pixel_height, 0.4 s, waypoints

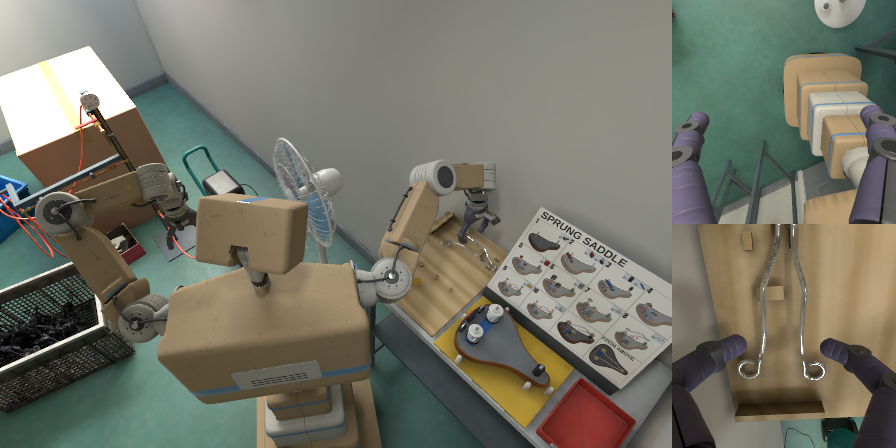R 393 1115 836, 9 99 -11, -83 1 -56, 60, tips 0 -39 138, 0 38 139. L -485 939 721, 0 100 0, 99 0 13, 126, tips 0 75 146, 0 -74 147. Base. Camera 1203, -5 77 63, 100 7 0

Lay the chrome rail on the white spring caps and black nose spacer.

R473235085500500500500t500500500i500500500 L195241264500500500500 B500500500
